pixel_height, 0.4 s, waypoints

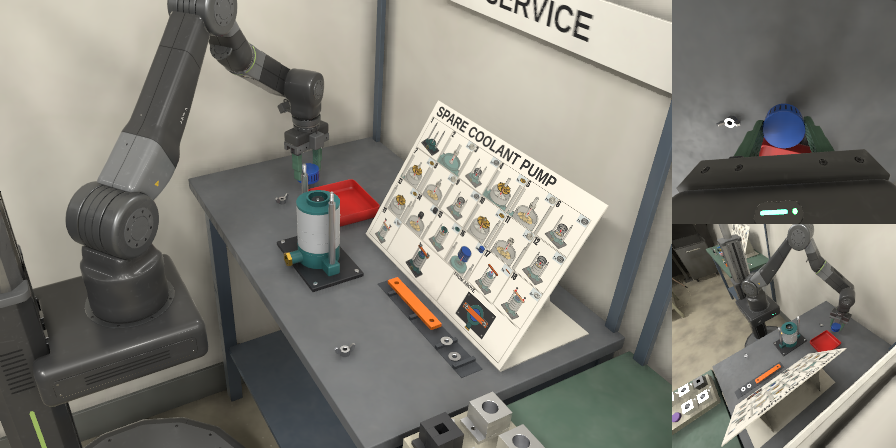R -70 822 1487, 0 100 0, 68 0 73, 56. Base. Camera 873, 0 55 83, 100 0 0

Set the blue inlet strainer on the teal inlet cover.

R309142180499500500490
